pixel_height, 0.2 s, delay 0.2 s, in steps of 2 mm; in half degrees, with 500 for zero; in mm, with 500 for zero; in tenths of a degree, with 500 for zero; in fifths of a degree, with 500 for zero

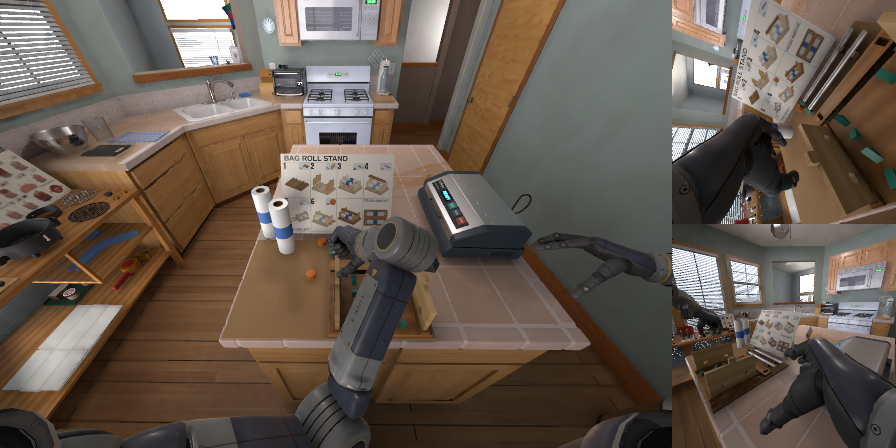R 497 410 311, -77 64 -2, -36 -41 84, 96, tips 15 -12 123, 20 103 125, 4 106 125, -13 106 122, -29 104 102. L 10 423 339, -48 88 1, 2 2 -100, 26, tips 15 -18 124, 16 -75 125, 6 -44 74, -10 -40 66, -22 -39 60. Base. Head 0 41. Camera 1532, 0 66 75, 100 0 0

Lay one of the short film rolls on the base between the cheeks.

R556267561t500501500i500503499m500500500r500500500l500500500 L339261556500500500501t500501500i499498500m500500501r500500500l501500499 B500500500 E500500
